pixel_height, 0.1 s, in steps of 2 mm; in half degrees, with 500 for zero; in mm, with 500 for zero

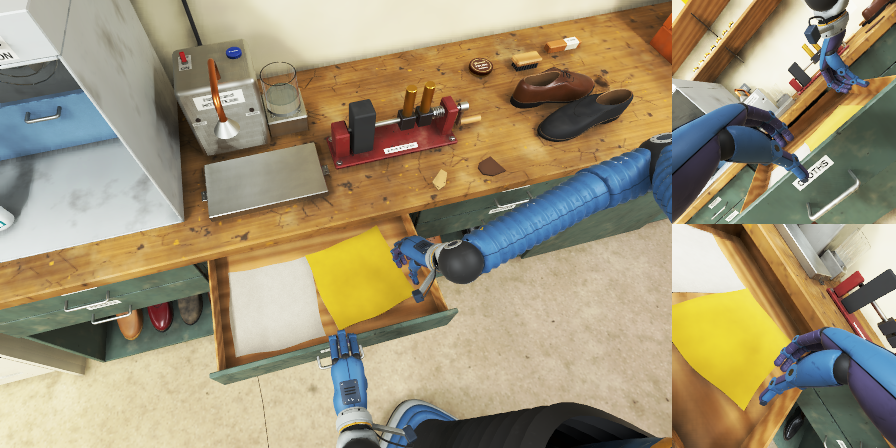R 167 907 375, 1 100 -2, -55 3 84, 43, tips 15 12 145, 23 69 141, 6 70 142, -10 73 137. L 8 856 159, -9 83 55, 14 56 -82, 46, tips 15 -11 144, 23 -72 142, 6 -72 142, -10 -73 137. Camera 1717, -2 87 50, 100 2 0

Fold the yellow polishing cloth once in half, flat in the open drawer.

R408275395500500500503t500499500i501502501m500502501r500500500 L346340436481499496499t500501500m500500501r500500500
